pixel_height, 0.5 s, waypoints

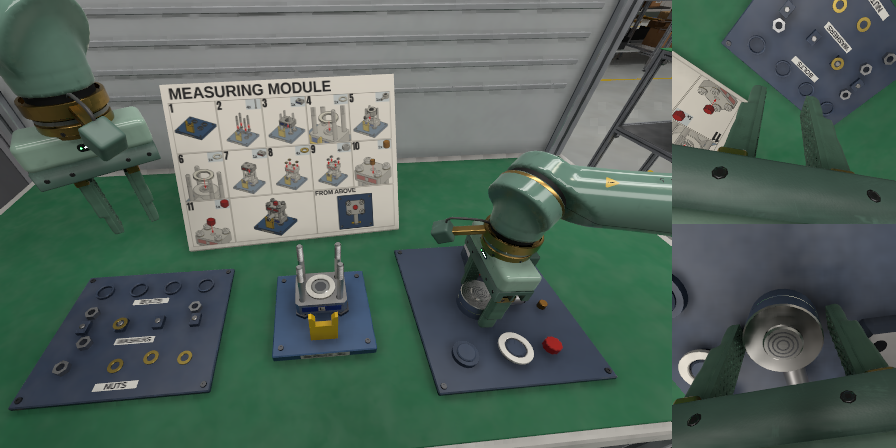R 226 417 288, 0 100 0, -3 0 100, 66. L -256 251 296, 0 100 1, -82 1 -58, 30. Base. Camera 434, 0 67 75, 100 0 0

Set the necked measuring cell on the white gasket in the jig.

R477298017500499500478 L132215182499499501500 B500500500
